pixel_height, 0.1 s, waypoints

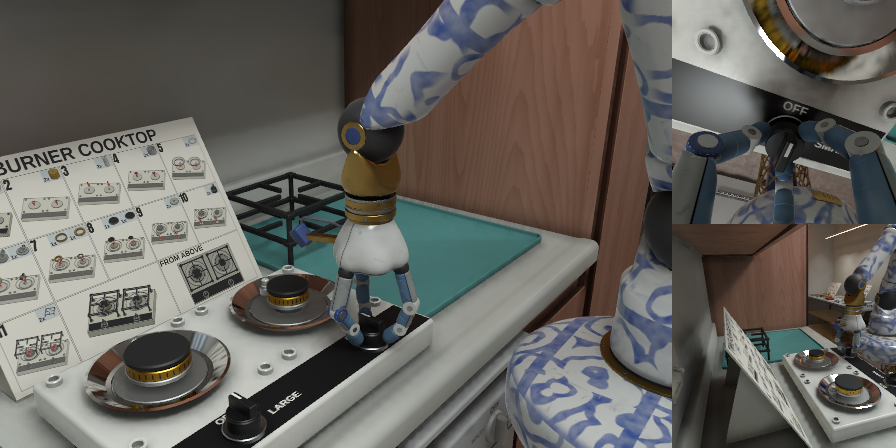R 36 404 678, 0 100 -1, 77 0 64, 30, tips 0 -22 147, 20 12 146, -20 12 147. Base. Camera 472, -1 36 93, 100 2 0

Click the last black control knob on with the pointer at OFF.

R369326070500500500486t500503499i498498500m504498499 B500500500
